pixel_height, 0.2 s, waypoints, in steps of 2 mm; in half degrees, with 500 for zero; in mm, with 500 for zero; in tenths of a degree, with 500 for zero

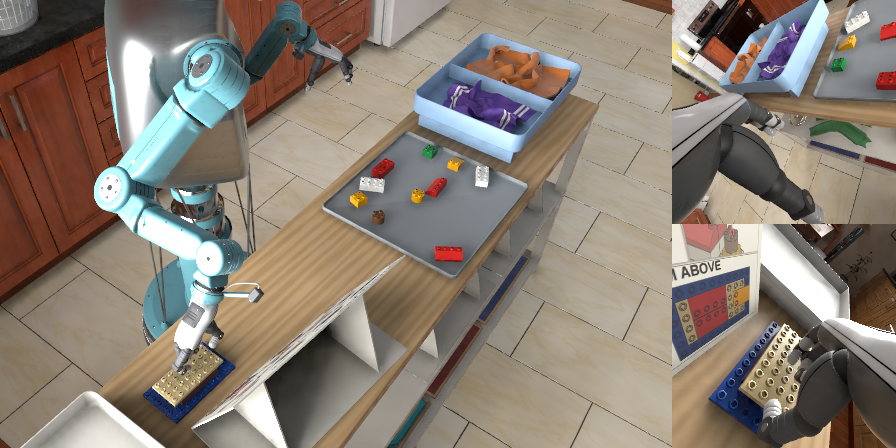R -237 1095 714, 3 100 -1, -60 1 -80, 34, tips 15 14 109, 15 81 111, 6 43 74. L 6 965 1508, 0 100 0, -94 0 -33, 96, tips 15 12 123, 21 -106 124, 4 -106 125. Base. Camera 1915, 2 71 71, 100 -3 0

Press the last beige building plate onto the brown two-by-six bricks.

R199358410501500500498t500503499i501496498m500500499 L327083475 B500500500
